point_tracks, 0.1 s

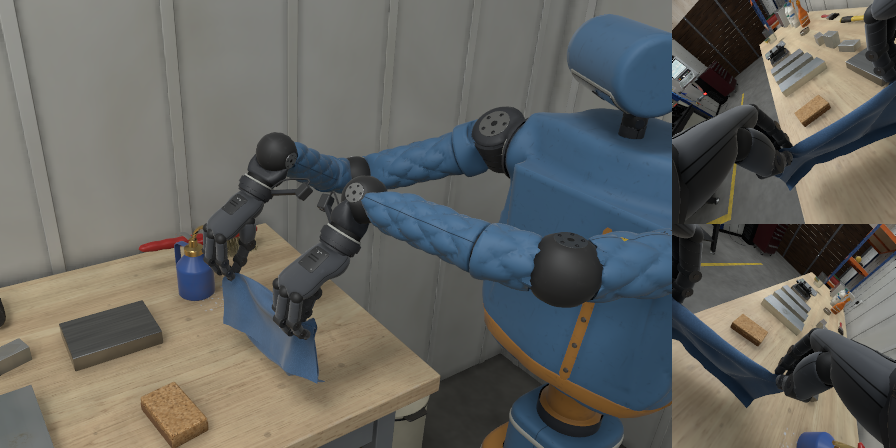R -182 81 1087, -4 89 45, -77 26 -58, 0, tips 17 44 121, 24 57 125, 6 57 124, -13 53 121. L -61 153 957, -6 88 48, 78 -25 57, 0, tips 17 -43 121, 24 -57 124, 6 -56 124, -13 -52 121. Camera 742, 3 -89 -45
0: (230.3, 207.3, 1.033)
1: (237.6, 266.6, 1.093)
2: (227.8, 269.9, 1.081)
3: (0.017, 0.044, 0.121)
4: (0.024, 0.057, 0.125)
5: (0.006, 0.057, 0.124)
6: (-0.013, 0.053, 0.121)
10: (299.0, 255.1, 0.900)
11: (301.5, 318.2, 0.962)
12: (291.1, 322.5, 0.951)
13: (0.017, -0.043, 0.121)
14: (0.024, -0.057, 0.124)
15: (0.006, -0.056, 0.124)
16: (-0.013, -0.052, 0.121)

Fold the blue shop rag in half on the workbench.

0: (230.2, 207.4, 1.033)
1: (237.5, 266.6, 1.093)
2: (227.8, 270.0, 1.081)
3: (0.019, 0.055, 0.117)
4: (0.023, 0.046, 0.120)
5: (0.006, 0.054, 0.122)
6: (-0.013, 0.054, 0.121)
10: (299.0, 255.1, 0.900)
11: (301.6, 318.1, 0.962)
12: (290.9, 322.6, 0.951)
13: (0.019, -0.055, 0.117)
14: (0.023, -0.048, 0.121)
15: (0.006, -0.054, 0.122)
16: (-0.013, -0.053, 0.121)
